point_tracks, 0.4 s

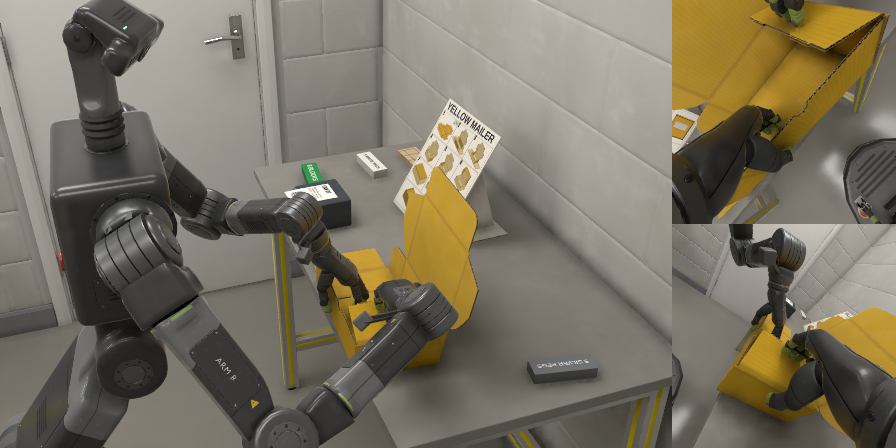R 96 183 1433, -6 63 77, -23 -76 61, 69, tips 15 5 124, 21 90 125, 4 88 125, -12 89 122, -27 90 109. L -8 172 1610, -20 84 50, -98 -17 -10, 42, tips 17 -41 122, 19 -100 125, 2 -96 124, -12 -98 121, -27 -95 107. Base. Camera 1802, -3 -86 -51
0: (394.9, 285.3, 1.340)
1: (394.1, 343.4, 1.406)
2: (381.0, 302.9, 1.460)
3: (0.015, 0.005, 0.124)
4: (0.021, 0.090, 0.125)
5: (0.004, 0.088, 0.125)
6: (-0.012, 0.089, 0.122)
7: (-0.027, 0.090, 0.109)
10: (343.1, 258.9, 1.550)
11: (316.3, 304.2, 1.607)
12: (345.8, 309.1, 1.613)
13: (0.017, -0.041, 0.122)
14: (0.019, -0.100, 0.125)
15: (0.002, -0.096, 0.124)
16: (-0.012, -0.098, 0.121)
17: (-0.027, -0.095, 0.107)
base: (0.000, 0.000, 0.000)

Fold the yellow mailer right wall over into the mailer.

0: (394.8, 286.7, 1.346)
1: (394.0, 344.7, 1.411)
2: (380.9, 304.2, 1.465)
4: (0.021, 0.088, 0.125)
5: (0.005, 0.090, 0.126)
6: (-0.012, 0.090, 0.122)
7: (-0.028, 0.091, 0.109)
10: (344.2, 263.5, 1.556)
11: (318.6, 308.0, 1.612)
12: (340.6, 312.4, 1.618)
13: (0.017, -0.049, 0.119)
14: (0.021, -0.098, 0.126)
15: (0.002, -0.096, 0.125)
17: (-0.028, -0.096, 0.106)
